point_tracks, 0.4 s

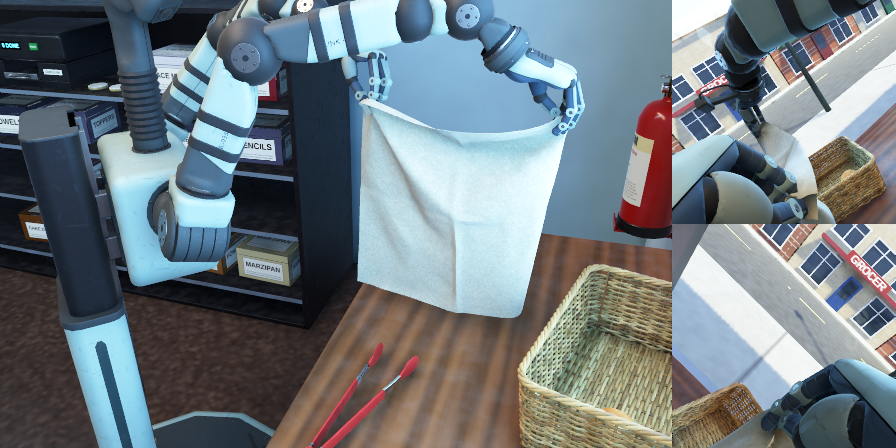R 309 -144 848, 25 82 51, 92 -4 -39, 0, tips 11 52 97, 18 41 103, 2 49 107, -11 41 102. L 53 -197 967, 16 99 -1, -78 13 61, 0, tips 13 -36 103, 18 -47 105, 4 -45 104, -10 -42 102. Camera 673, -4 -89 -46
0: (547.9, 38.0, 0.787)
1: (546.4, 121.9, 0.852)
2: (561.5, 120.4, 0.845)
3: (0.011, 0.052, 0.097)
4: (0.018, 0.041, 0.103)
5: (0.002, 0.049, 0.107)
6: (-0.011, 0.041, 0.102)
10: (356.1, 27.1, 0.968)
11: (362.9, 102.1, 0.973)
12: (373.0, 98.9, 0.961)
13: (0.013, -0.036, 0.103)
14: (0.018, -0.047, 0.105)
15: (0.004, -0.045, 0.104)
16: (-0.010, -0.042, 0.102)

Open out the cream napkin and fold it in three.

0: (551.0, 40.3, 0.781)
1: (548.4, 122.4, 0.852)
2: (563.0, 122.9, 0.841)
3: (0.014, 0.051, 0.098)
4: (0.017, 0.038, 0.102)
5: (0.004, 0.041, 0.103)
10: (361.4, 30.0, 0.988)
11: (363.6, 102.0, 0.980)
12: (373.7, 98.6, 0.968)
13: (0.014, -0.043, 0.101)
14: (0.017, -0.041, 0.103)
15: (0.004, -0.044, 0.103)
